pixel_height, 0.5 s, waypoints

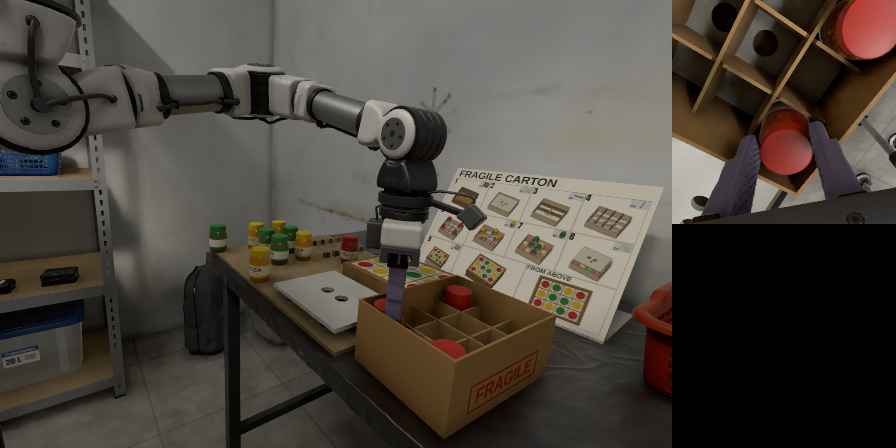R 92 204 431, 0 100 0, -20 0 -98, 40. Base. Camera 302, 1 22 98, 100 -6 0

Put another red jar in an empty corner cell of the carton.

R392307089500500500460
